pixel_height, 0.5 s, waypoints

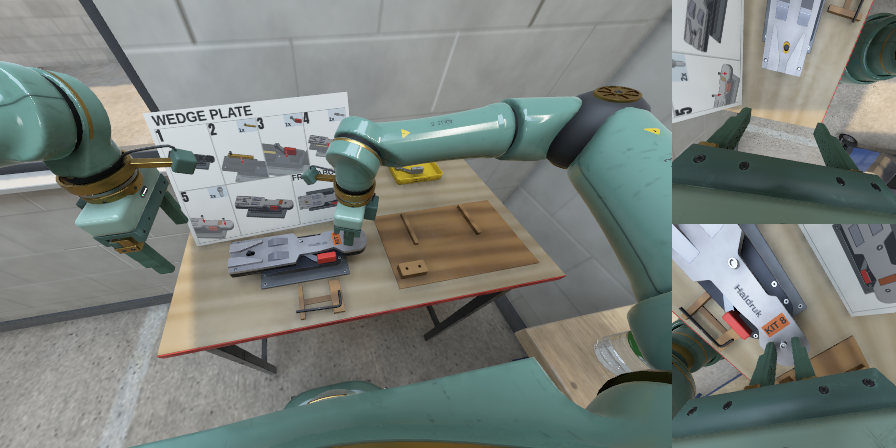R 30 396 280, 0 100 0, 21 0 98, 22. L -271 309 207, 0 100 0, 18 0 -98, 88. Base. Head -10 52. Camera 480, 0 79 62, 100 0 0

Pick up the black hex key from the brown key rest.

R353225120500426499504 L193249158500500500465 B500500500 E500499
